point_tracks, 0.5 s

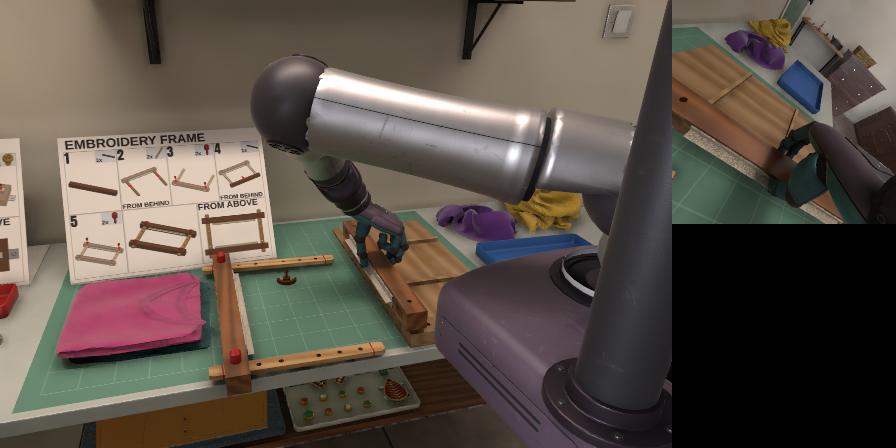R 84 70 1015, -2 91 41, 96 -9 25, 35, tips 16 18 125, 24 68 125, 5 68 125, -10 43 56, -22 42 51. Base. Camera 538, 2 -92 -40
0: (381.2, 201.9, 0.967)
1: (364.4, 259.8, 1.009)
2: (390.5, 256.9, 1.022)
3: (0.016, 0.018, 0.125)
4: (0.024, 0.068, 0.125)
5: (0.005, 0.068, 0.125)
6: (-0.010, 0.043, 0.056)
7: (-0.022, 0.042, 0.051)
base: (0.000, 0.000, 0.000)

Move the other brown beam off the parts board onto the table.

0: (369.9, 211.9, 0.932)
1: (357.1, 271.1, 0.975)
2: (376.8, 268.9, 0.985)
3: (0.021, 0.062, 0.109)
4: (0.022, 0.051, 0.120)
5: (0.005, 0.051, 0.119)
7: (-0.021, 0.041, 0.052)
